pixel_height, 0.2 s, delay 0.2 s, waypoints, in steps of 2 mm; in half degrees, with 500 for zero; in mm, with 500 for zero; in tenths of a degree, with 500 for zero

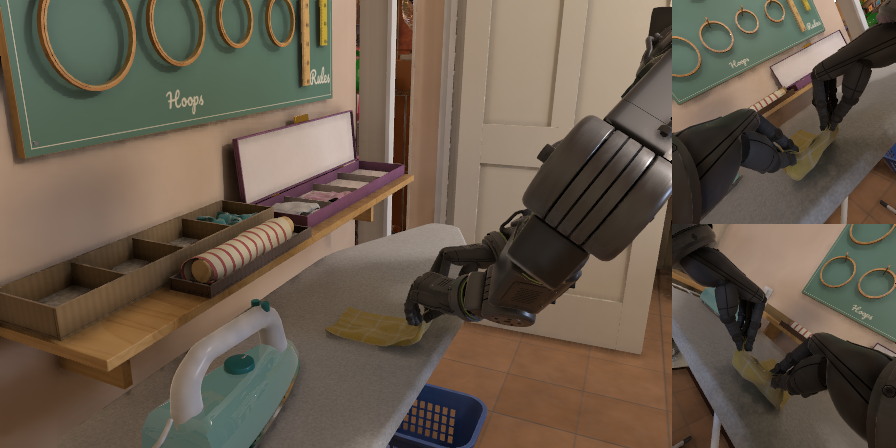R 173 418 908, -50 84 -19, -86 -51 0, 0, tips 15 35 105, 22 42 105, 3 38 106, -10 38 102, -24 40 92. L 140 416 837, -17 85 49, 65 47 -59, 0, tips 13 -34 105, 22 -41 105, 2 -40 106, -10 -38 102, -23 -40 92. Base. Camera 1366, 0 30 95, 100 0 0

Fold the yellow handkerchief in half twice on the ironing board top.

R421283483488504479500t501523489i493487494m501495497r500500500l500500500 L408299484492502479500t502476489i493512495m502507496r500500500l500500500 B500500500
